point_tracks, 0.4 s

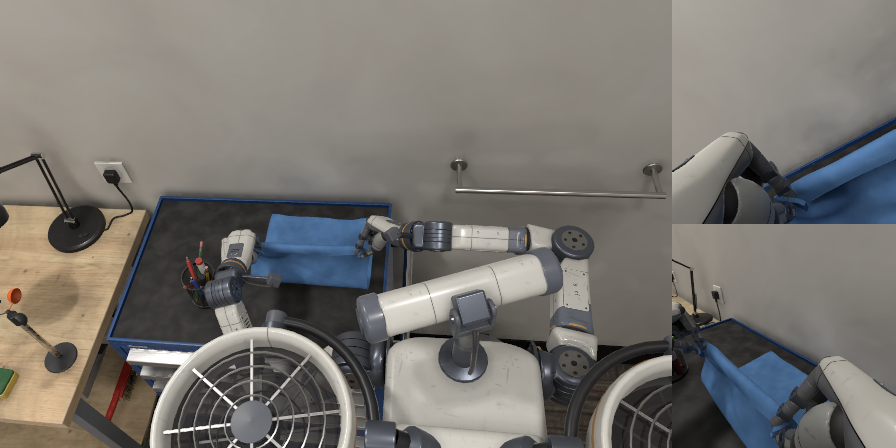R 54 62 1307, -54 62 57, -36 -79 50, 0, tips 6 39 124, 18 47 124, 6 45 62, -10 43 56, -22 42 51. L -188 61 1355, 17 13 98, 6 99 -15, 0, tips 11 -39 124, 18 -50 125, 6 -45 63, -10 -43 56, -22 -42 51. Camera 1239, -9 -60 -80
0: (389.0, 217.6, 1.238)
1: (359.8, 253.3, 1.302)
2: (356.5, 246.3, 1.312)
3: (0.006, 0.039, 0.124)
4: (0.018, 0.047, 0.124)
5: (0.006, 0.045, 0.062)
6: (-0.010, 0.043, 0.056)
7: (-0.022, 0.042, 0.051)
10: (239.8, 243.4, 1.238)
11: (256.6, 252.4, 1.353)
12: (256.2, 244.1, 1.356)
13: (0.011, -0.039, 0.124)
14: (0.018, -0.050, 0.125)
15: (0.006, -0.045, 0.063)
16: (-0.010, -0.043, 0.056)
17: (-0.022, -0.042, 0.051)

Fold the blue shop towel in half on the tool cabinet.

0: (391.2, 193.4, 1.303)
1: (363.2, 227.8, 1.369)
2: (360.9, 221.3, 1.380)
3: (0.019, 0.067, 0.112)
4: (0.022, 0.023, 0.111)
6: (-0.010, 0.043, 0.055)
7: (-0.021, 0.041, 0.051)
10: (247.6, 211.1, 1.303)
11: (264.1, 229.7, 1.412)
12: (263.3, 222.1, 1.418)
13: (0.018, -0.066, 0.112)
14: (0.021, -0.025, 0.112)
16: (-0.010, -0.043, 0.055)
17: (-0.021, -0.041, 0.051)
